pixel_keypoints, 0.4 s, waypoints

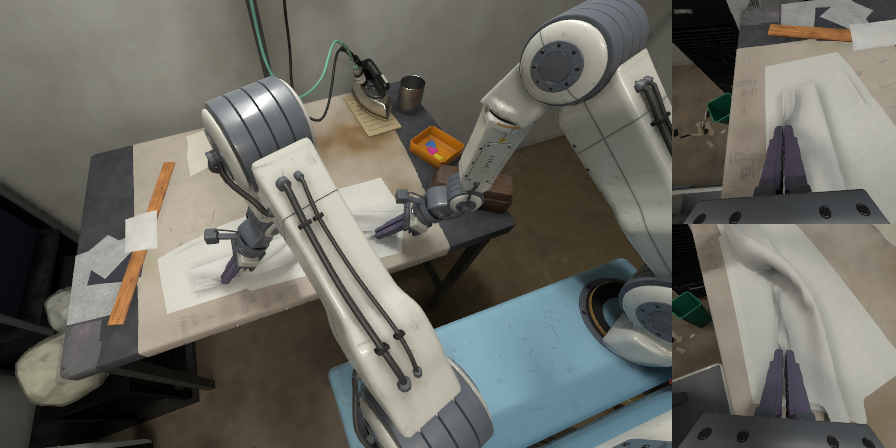R 114 23 777, -59 36 73, 15 -84 53, 4. L -264 129 720, -56 60 58, -32 -79 52, 2. Camera 697, -3 -54 -84

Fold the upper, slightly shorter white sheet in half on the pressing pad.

R577488504540521501541505506 L409537507390573504391581509
